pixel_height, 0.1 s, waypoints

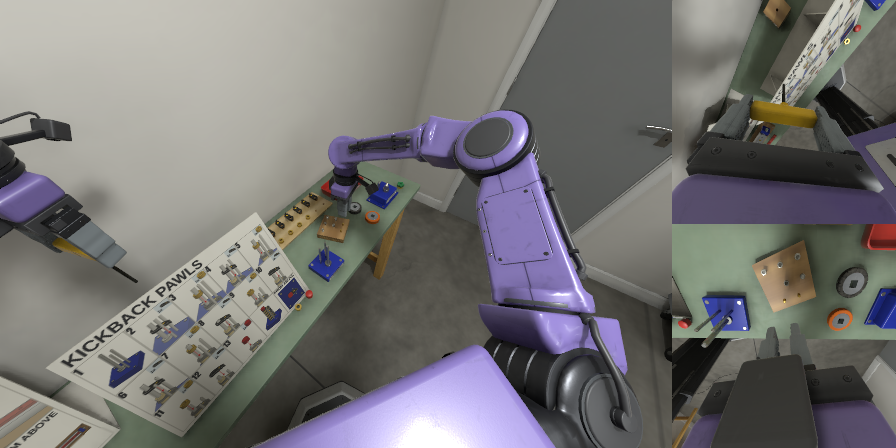R 27 540 519, 0 100 -1, 43 1 90, 20. L -360 274 188, 0 100 0, 96 0 -27, 83. Base. Camera 686, 0 76 65, 100 0 0

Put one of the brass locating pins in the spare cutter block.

R339216107501499500500 L083246413500500500490 B500500499
